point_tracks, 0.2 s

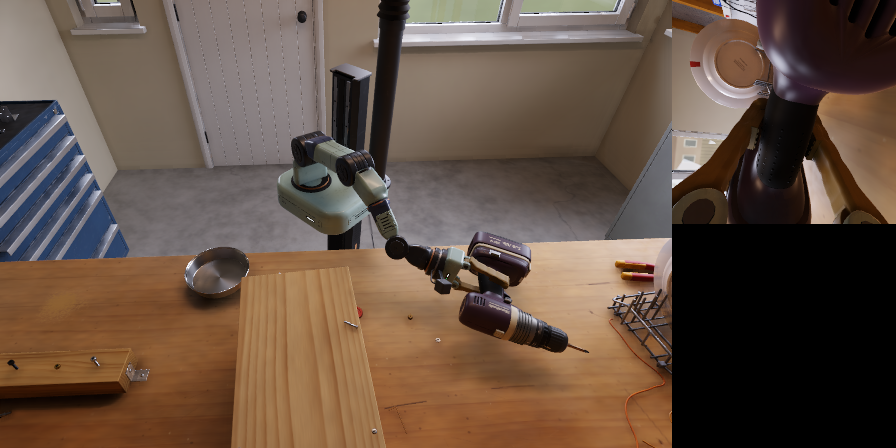R 339 133 852, 92 37 -14, -18 71 69, 28. Camera 1646, -1 -76 -66
0: (441.4, 264.5, 0.869)
1: (501.1, 279.2, 0.835)
2: (490.8, 293.0, 0.868)

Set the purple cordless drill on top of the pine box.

0: (445.8, 255.1, 0.837)
1: (506.9, 270.4, 0.803)
2: (503.3, 277.2, 0.817)
